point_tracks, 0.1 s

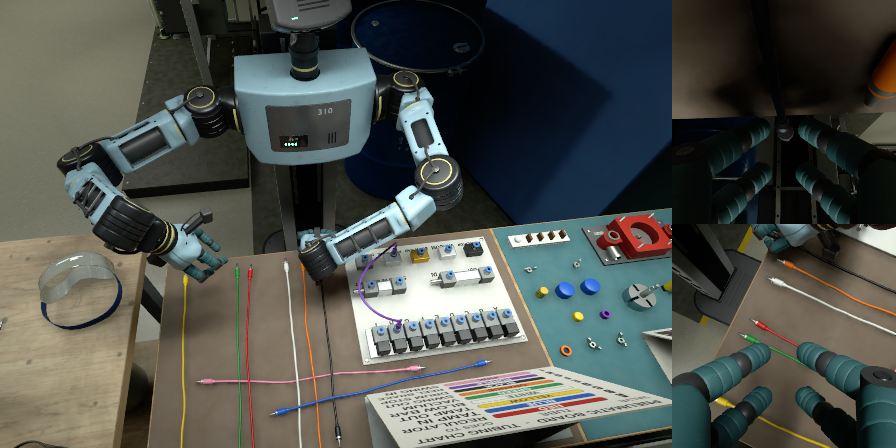R -253 72 806, 33 33 88, 56 69 -47, 17, tips 18 -17 131, 19 17 131, -19 16 131, -19 -17 131. L -50 41 1069, -5 -17 98, -100 3 -5, 19, tips 19 17 131, 19 -17 131, -19 -17 131, -19 17 131. Base. Camera 1786, 3 -57 -82
0: (169.5, 241.1, 0.700)
1: (207.1, 251.6, 0.815)
2: (214.7, 264.9, 0.798)
3: (0.018, -0.017, 0.131)
4: (0.019, 0.017, 0.131)
5: (-0.019, 0.016, 0.131)
6: (-0.019, -0.017, 0.131)
10: (316.7, 248.5, 0.951)
11: (309.2, 238.2, 1.068)
12: (323.5, 237.8, 1.070)
13: (0.019, 0.017, 0.131)
14: (0.019, -0.017, 0.131)
15: (-0.019, -0.017, 0.131)
16: (-0.019, 0.017, 0.131)
base: (0.000, 0.000, 0.000)

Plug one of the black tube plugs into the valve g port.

0: (169.5, 241.2, 0.700)
1: (207.1, 251.6, 0.815)
2: (214.6, 264.9, 0.798)
3: (0.018, -0.016, 0.131)
10: (316.8, 248.2, 0.954)
11: (309.2, 238.0, 1.071)
12: (323.6, 237.6, 1.073)
13: (0.019, 0.018, 0.131)
14: (0.019, -0.018, 0.131)
